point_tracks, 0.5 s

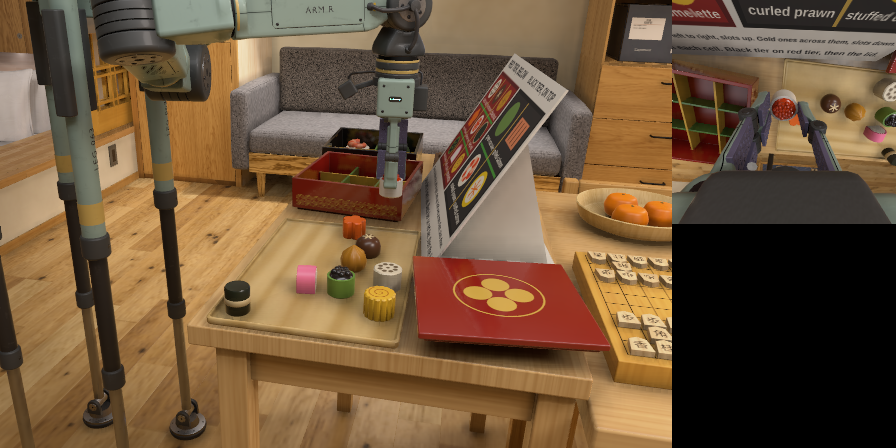R 85 -80 940, -2 93 37, -10 36 -93, 34. Base. Camera 1133, 2 -93 -37
0: (394.5, 93.7, 0.896)
1: (390.1, 166.7, 0.965)
2: (389.6, 176.7, 0.914)
base: (0.000, 0.000, 0.000)

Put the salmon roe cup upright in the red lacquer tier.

0: (372.8, 80.9, 0.995)
1: (371.9, 148.2, 1.063)
2: (366.6, 155.6, 1.016)
